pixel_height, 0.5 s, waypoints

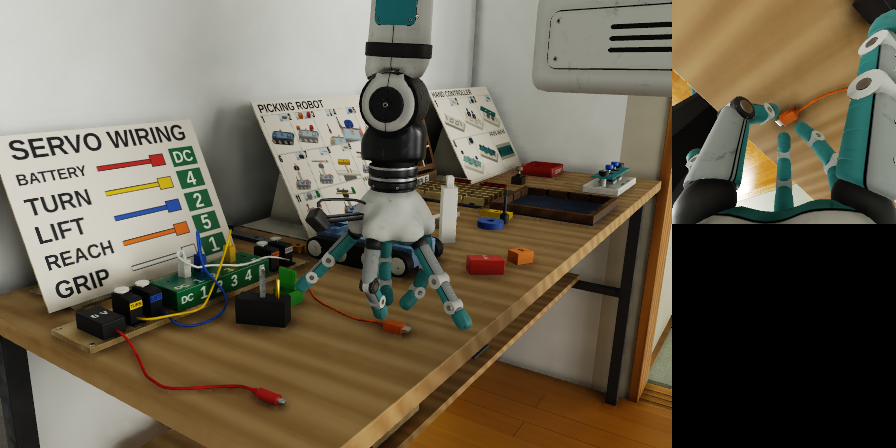R 70 296 726, 0 100 1, 53 -1 85, 30, tips 0 -23 147, 111 -36 131, 13 18 147, -14 19 146, -112 -36 130. Base. Camera 342, 0 26 97, 100 0 0

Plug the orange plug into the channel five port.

R394315020499499500501t500500500i502499498m500500500r500500500l499500500 B500500500
